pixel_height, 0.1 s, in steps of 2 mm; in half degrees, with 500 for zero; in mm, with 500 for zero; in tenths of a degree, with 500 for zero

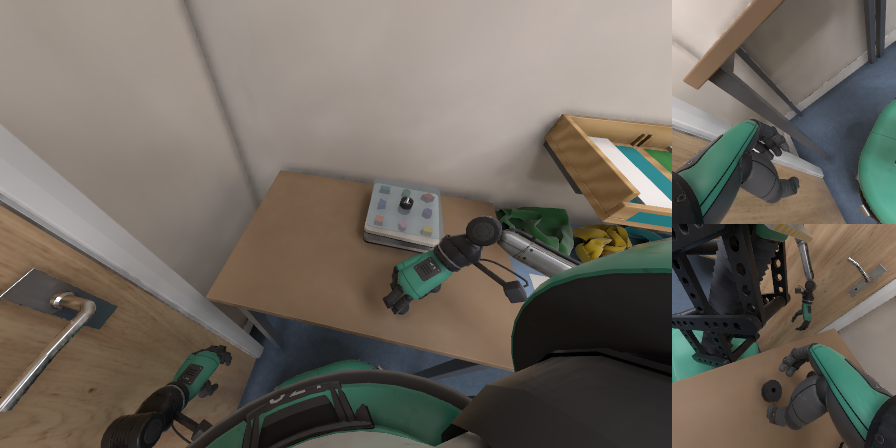R 171 498 182, -1 100 0, -93 0 -38, 53, tips 15 13 125, 23 80 125, 7 80 125, -10 41 66, -22 39 59. L -289 707 61, -1 100 -1, -21 -1 -98, 40, tips 15 -19 125, 21 -74 125, 4 -74 125, -12 -75 122, -27 -77 109. Base. Camera 1351, 2 78 63, 100 -2 0

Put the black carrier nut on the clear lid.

R405300424500500500499t500500500i500500500r500500500l500500500 L219373322t501500499i500500500m500499500r500500500l500500500
